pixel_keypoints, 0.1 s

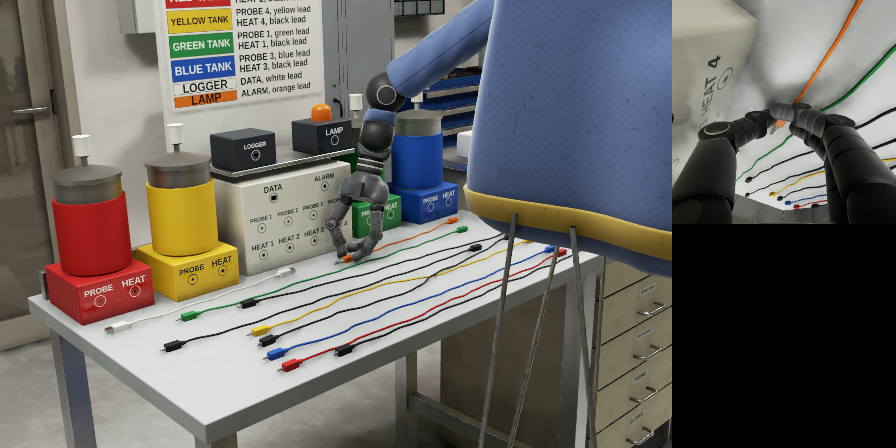R 34 59 1740, -21 98 5, 93 22 -30, 4, tips 0 -20 177, 15 -7 164, -15 18 178. Base. Camera 575, -3 -96 -28

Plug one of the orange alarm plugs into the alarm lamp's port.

R526461501511537500518540502t500500500i500500500m500500501 B500500500
